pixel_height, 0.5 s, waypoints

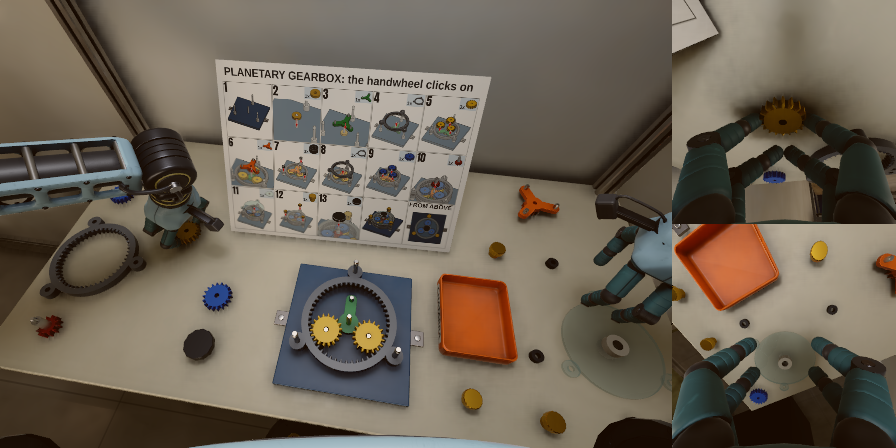R 368 406 178, 0 100 0, 59 0 81, 56, tips 19 -36 131, 19 36 131, -19 36 131, -19 -35 131. L -303 519 351, -33 93 16, -43 0 -90, 41, tips 19 27 130, 19 -30 131, -19 -8 125, -19 8 125. Base. Head -1 56. Camera 541, 0 83 56, 100 0 0

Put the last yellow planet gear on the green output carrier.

R612285135500500500499t500500500i500501500m500500500r500500500 L194238067500533500485t500490498i500517497m500496503r500504503 B500500500
